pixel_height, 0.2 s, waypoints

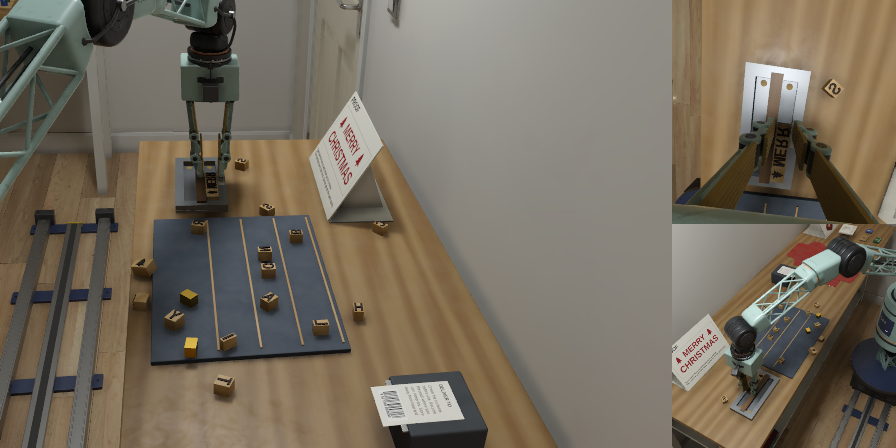R -221 768 1536, 0 100 0, 98 0 18, 32. Base. Camera 820, 4 51 86, 100 -7 0

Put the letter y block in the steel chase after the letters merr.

R210161056500500500508 B500500500
